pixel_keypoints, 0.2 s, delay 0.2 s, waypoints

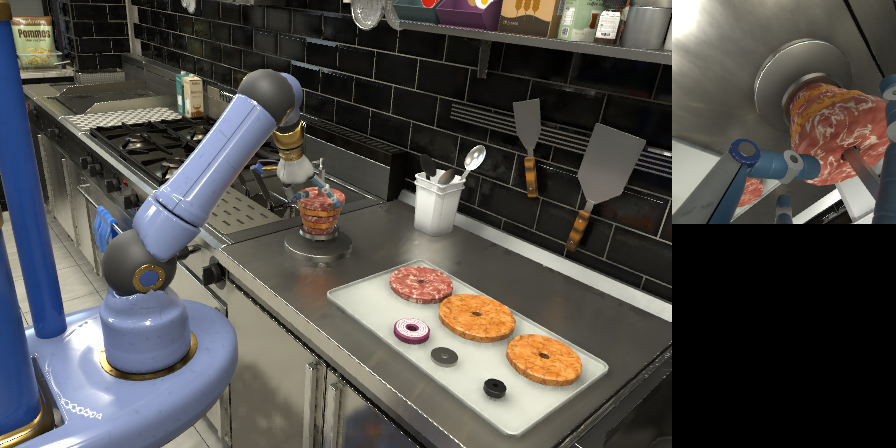R -88 -48 1362, 12 79 60, 59 -54 60, 123, tips 0 24 119, 80 46 142, -80 46 142. Base. Camera 673, 6 -91 -41

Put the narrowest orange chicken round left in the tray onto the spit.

R477436441464524434499475449t500501496i500500500m500500500 B500500500
